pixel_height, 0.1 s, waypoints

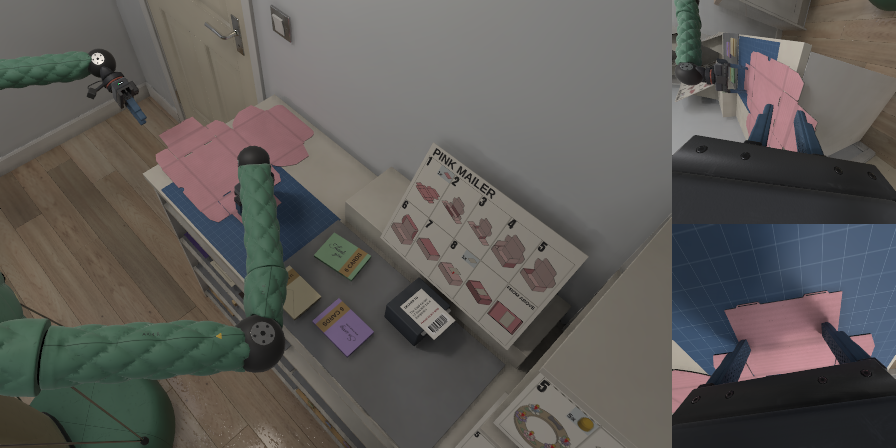R -240 1237 914, -12 99 12, -69 0 -72, 100. L -612 1162 1183, 58 53 -62, -36 85 38, 30. Base. Camera 1253, 0 83 56, 100 0 0

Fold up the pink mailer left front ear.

R255200010501498501500 L141117091501501501500 B500500500
